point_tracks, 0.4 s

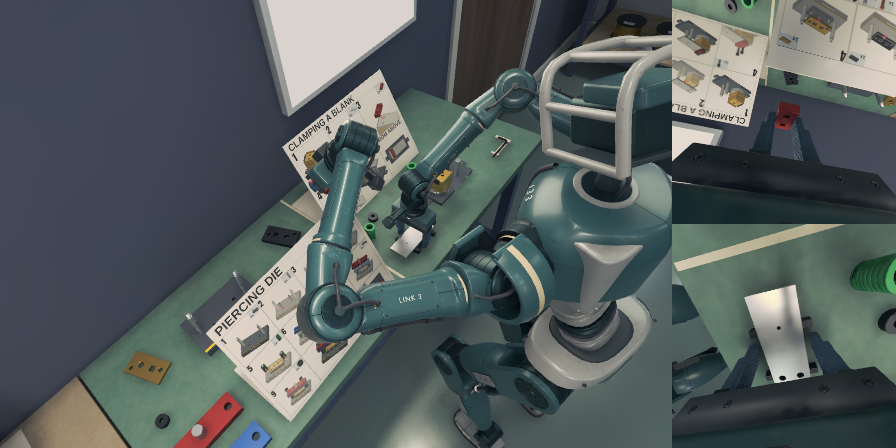R 216 35 1198, 13 62 77, -75 -45 48, 70. L -35 -92 935, -34 25 91, -64 64 -42, 24. Base. Camera 1814, -12 -62 -77
0: (412.6, 207.7, 1.106)
1: (425.8, 243.0, 1.177)
2: (398.9, 228.2, 1.220)
10: (338.0, 159.3, 0.826)
11: (312.6, 186.7, 0.926)
12: (325.6, 174.7, 0.944)
base: (0.000, 0.000, 0.000)

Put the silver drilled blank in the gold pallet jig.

0: (412.7, 207.7, 1.105)
1: (421.9, 240.9, 1.183)
2: (402.7, 230.3, 1.213)
10: (338.1, 159.2, 0.826)
11: (316.0, 183.6, 0.930)
12: (322.4, 177.6, 0.939)
